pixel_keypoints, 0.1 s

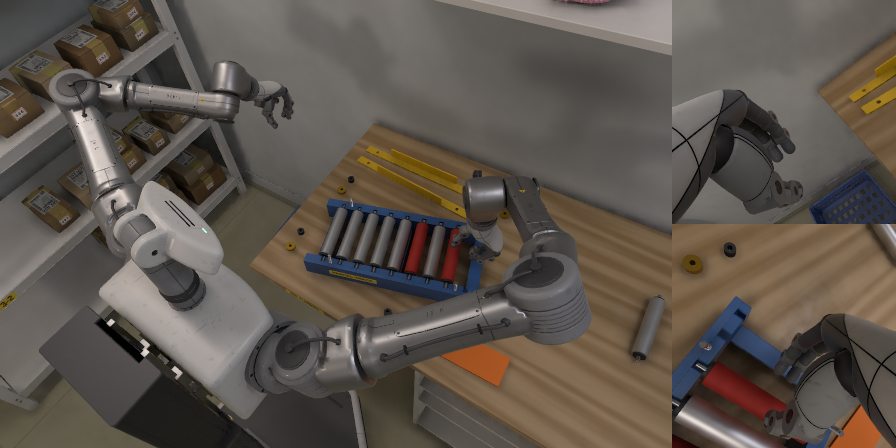R 320 60 1153, -39 40 83, 87 46 19, 41, tips 14 22 134, 25 79 135, 7 79 135, -11 43 71. L -159 -301 1336, 12 58 81, -60 69 -41, 30, tips 15 -27 134, 26 -74 135, 7 -74 135, -11 -43 71. Base. Camera 1103, -12 -58 -80

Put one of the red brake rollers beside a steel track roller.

R657510509615530508634546508t500500500i500499500r500501499 L434291500437351498451333501t500500499m500500500r500499499 B500500500
